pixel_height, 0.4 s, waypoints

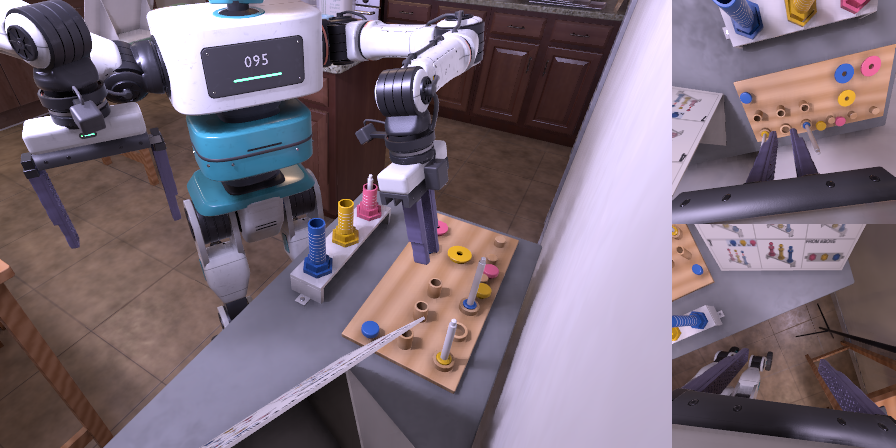R -308 379 478, 0 100 0, -89 0 -46, 128. L 147 459 506, 22 96 -15, 59 -1 81, 24. Base. Camera 626, 0 62 78, 100 0 0

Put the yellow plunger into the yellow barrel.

R125222247500500500500 L455305151495523498500 B500500500
